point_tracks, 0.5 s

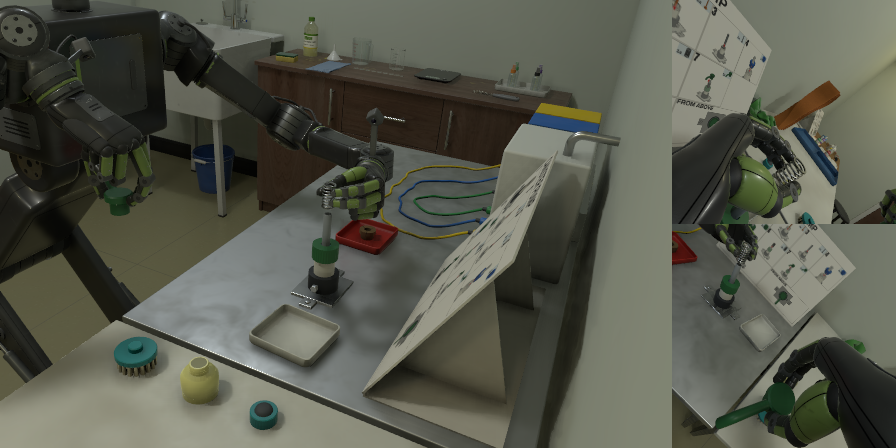R -298 -44 783, -7 88 46, 98 16 -15, 31, tips 15 23 124, 24 67 126, 6 69 125, -10 43 56, -22 42 51. L -8 -48 925, -78 25 -57, -62 -33 71, 18, tips 15 -30 124, 24 -63 125, 7 -62 126, -10 -41 58, -22 -41 52. Base. Camera 563, 7 -89 -46
0: (109.2, 106.1, 0.727)
1: (101.9, 188.6, 0.786)
2: (135.6, 194.1, 0.779)
3: (0.015, 0.023, 0.124)
4: (0.024, 0.067, 0.126)
5: (0.006, 0.069, 0.125)
6: (-0.010, 0.043, 0.056)
7: (-0.022, 0.042, 0.051)
10: (384.4, 178.3, 0.993)
11: (323.2, 190.1, 0.938)
12: (337.5, 197.0, 0.911)
13: (0.015, -0.030, 0.124)
14: (0.024, -0.063, 0.125)
15: (0.007, -0.062, 0.126)
16: (-0.010, -0.041, 0.058)
17: (-0.022, -0.041, 0.052)
base: (0.000, 0.000, 0.000)

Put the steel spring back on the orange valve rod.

0: (109.0, 106.0, 0.727)
1: (106.7, 189.3, 0.785)
2: (130.5, 193.1, 0.780)
3: (0.017, 0.041, 0.120)
4: (0.022, 0.058, 0.123)
5: (0.006, 0.060, 0.122)
10: (384.0, 183.3, 0.997)
11: (325.9, 195.5, 0.936)
12: (334.5, 199.9, 0.920)
13: (0.015, -0.036, 0.122)
14: (0.024, -0.062, 0.124)
15: (0.006, -0.058, 0.124)
17: (-0.021, -0.041, 0.052)
